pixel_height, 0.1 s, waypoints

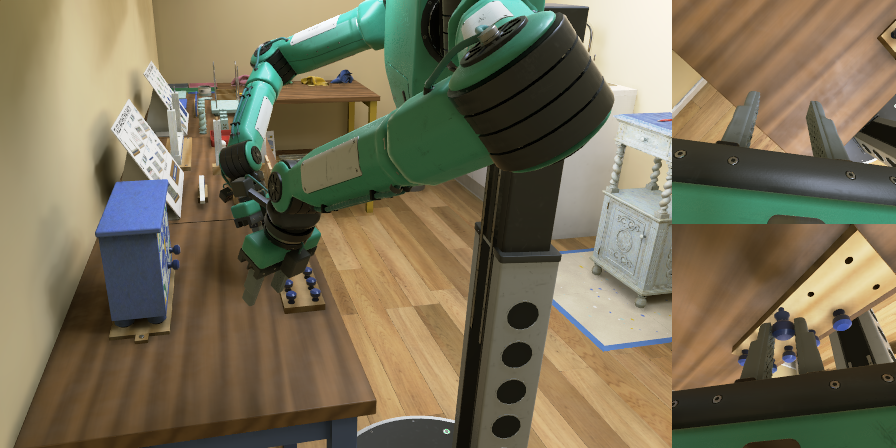R -139 552 1168, 30 93 -22, 50 4 86, 20. L -106 440 789, -31 90 29, 68 0 73, 46. Base. Camera 625, 0 39 92, 100 -1 0

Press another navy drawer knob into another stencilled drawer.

R259251078510488519490 L263289185500499500500 B500500500
